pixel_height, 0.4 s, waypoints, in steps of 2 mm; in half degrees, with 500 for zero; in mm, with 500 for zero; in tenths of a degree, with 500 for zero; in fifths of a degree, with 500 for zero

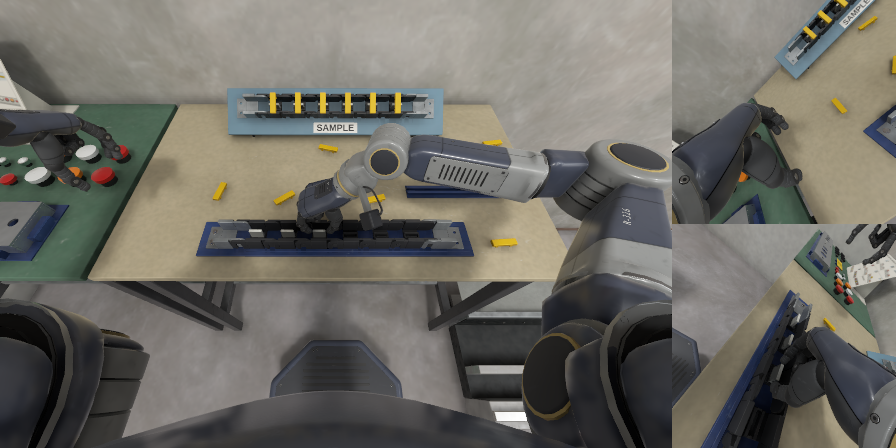R -36 477 282, -1 100 -1, -100 -1 0, 19, tips 15 23 124, 15 70 125, 6 44 74, -10 41 65, -22 40 59. L -435 339 332, 0 100 0, -18 0 -98, 64, tips 15 -7 125, 24 -86 126, 6 -86 126, -10 -40 66, -21 -40 59. Base. Head 0 58. Camera 1371, 0 85 53, 100 0 0

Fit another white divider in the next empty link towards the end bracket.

R339212467500500500499t500501500i500500500m500500500r500499501l501499501 L096167516500500500501t500500500i500500500m500500500r500500500l500500500 B500500500 E499499
